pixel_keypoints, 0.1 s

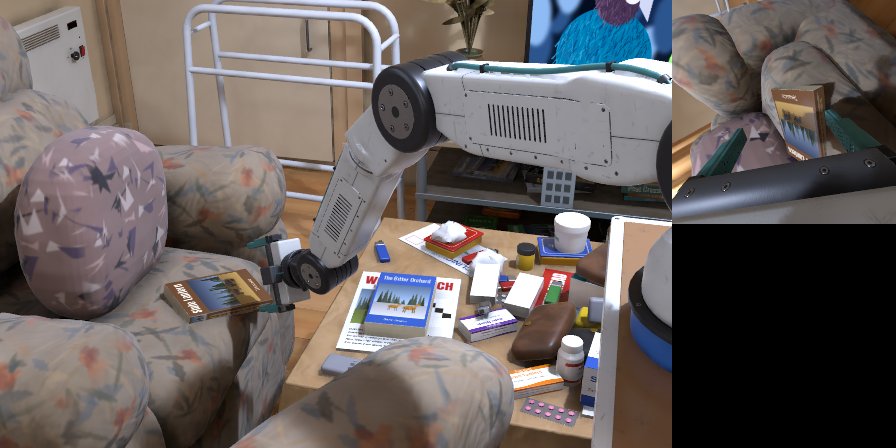R -142 99 1582, -57 14 81, 19 98 -3, 110. Camera 883, -3 -89 -46

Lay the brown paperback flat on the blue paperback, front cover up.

R459566501419526502433627501
